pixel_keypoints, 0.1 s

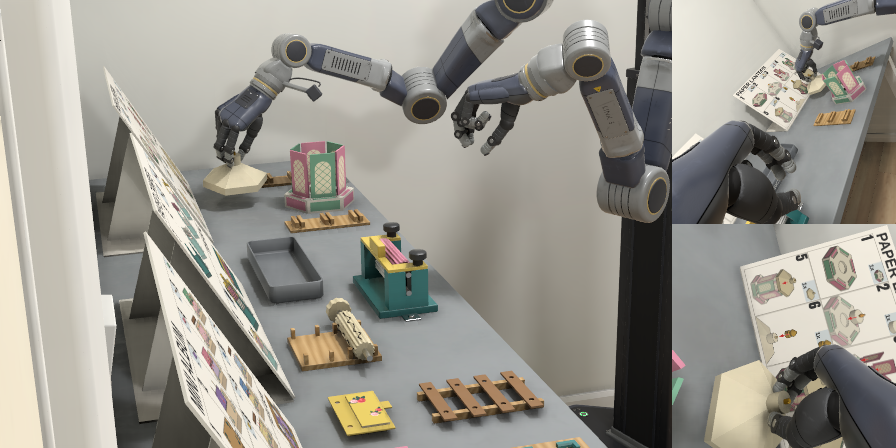R -200 -132 2204, -25 83 50, -64 25 -73, 15, tips 15 33 124, 24 65 125, 6 61 125, -10 41 57, -21 41 52. L 223 -129 1766, -26 85 46, 82 44 -37, 16, tips 15 -31 125, 23 -63 126, 7 -62 125, -10 -40 66, -21 -39 59. Base. Camera 630, -4 -95 -30

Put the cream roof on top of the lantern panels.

R412290495403369492395373497t501518494i499492498m500490495r500500500l500501500 L664273500651385500629369501t500500500i500500500m500500500r500500500l500500500 B500500500
